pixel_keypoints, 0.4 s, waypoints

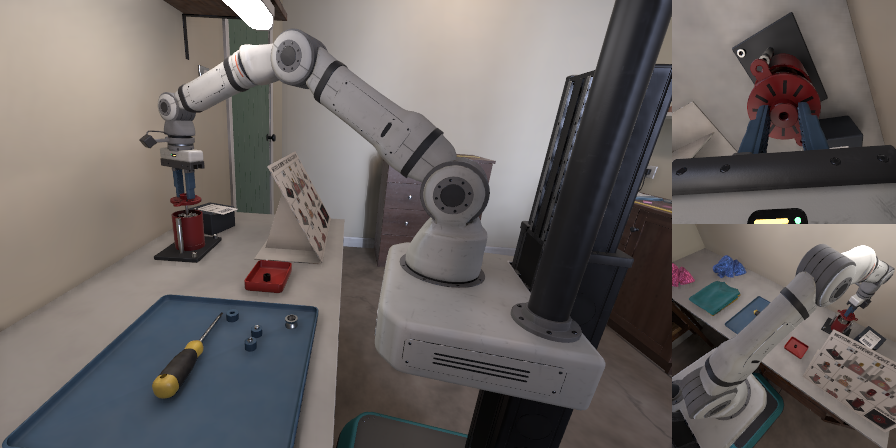R -418 -85 868, -6 95 32, -91 -18 38, 29. Base. Camera 1164, 6 -95 -31

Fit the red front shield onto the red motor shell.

R346391503353458509347456496 B500500500
